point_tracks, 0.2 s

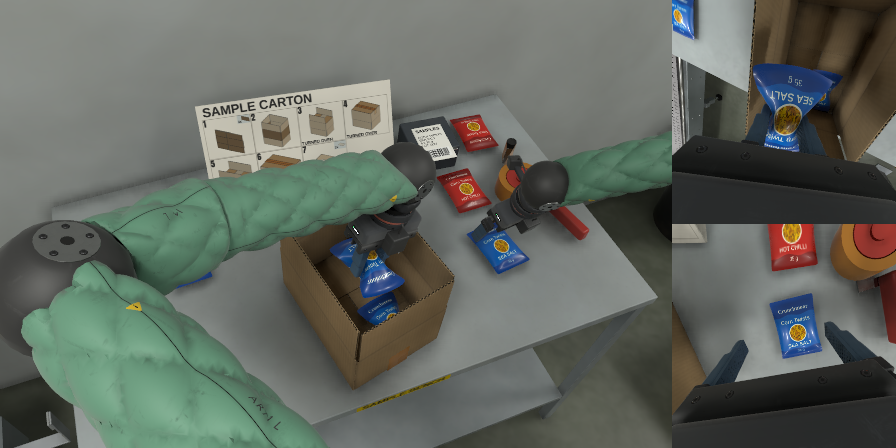R 346 3 1259, -14 34 93, 90 -36 26, 108. L 53 69 1004, -22 68 70, 83 -24 50, 35. Base. Camera 1110, 2 -60 -80
0: (524.0, 203.2, 1.148)
1: (474.1, 235.5, 1.242)
2: (524.0, 213.9, 1.276)
10: (386.9, 214.3, 0.920)
11: (379.6, 259.5, 1.017)
12: (353.3, 268.3, 0.990)
base: (0.000, 0.000, 0.000)

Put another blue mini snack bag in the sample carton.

0: (527.2, 208.4, 1.172)
1: (477.1, 238.5, 1.266)
2: (525.9, 217.6, 1.301)
10: (386.5, 232.0, 0.957)
11: (379.3, 273.7, 1.055)
12: (354.5, 282.9, 1.027)
